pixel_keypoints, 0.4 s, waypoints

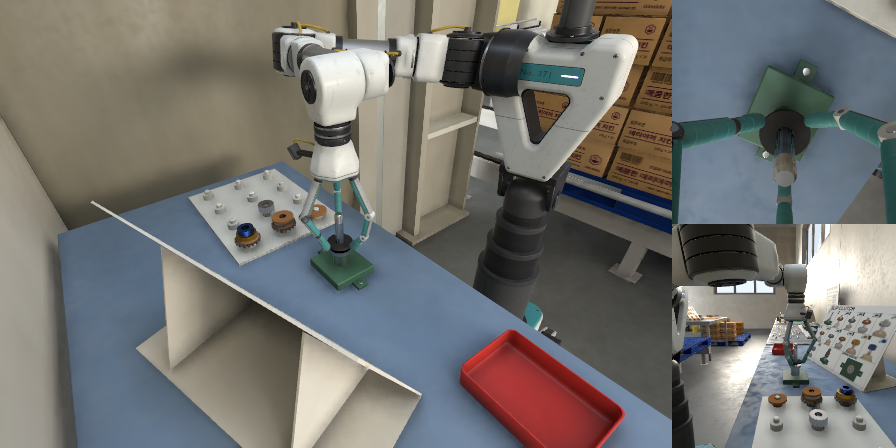R 7 32 692, 5 82 57, 86 -32 39, 43, tips 0 -27 198, 25 15 199, -24 15 199. Base. Camera 490, -6 -82 -57

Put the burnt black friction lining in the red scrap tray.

R497366407489469420512457414t500515496i480488493m520488493 B500500500
